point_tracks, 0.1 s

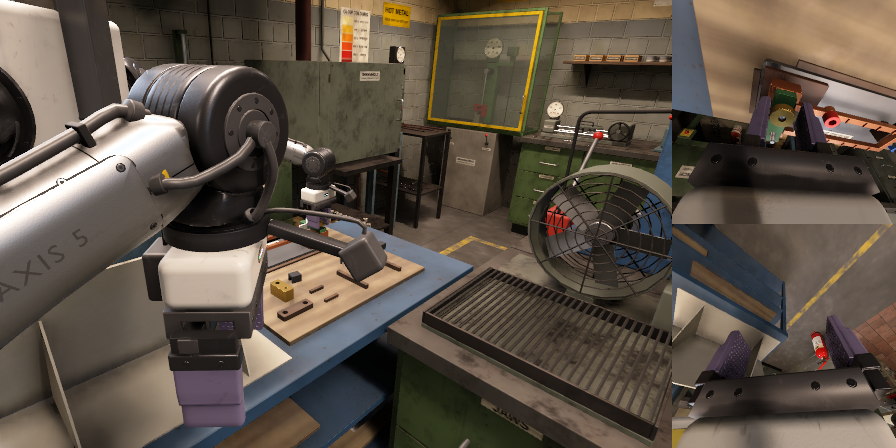R -82 101 314, -3 93 37, 5 37 -93, 94. L -50 -7 1170, -2 93 37, -64 27 -72, 33. Base. Camera 510, 3 -93 -37
0: (216.0, 207.0, 0.270)
1: (241.1, 311.7, 0.367)
2: (211.4, 412.5, 0.261)
10: (317.9, 180.1, 1.125)
11: (311.3, 223.0, 1.150)
12: (323.6, 218.1, 1.189)
base: (0.000, 0.000, 0.000)

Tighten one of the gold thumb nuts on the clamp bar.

0: (216.0, 206.9, 0.270)
1: (241.1, 311.5, 0.367)
2: (211.4, 412.4, 0.261)
10: (317.9, 180.2, 1.126)
11: (315.2, 221.5, 1.163)
12: (319.8, 219.7, 1.177)
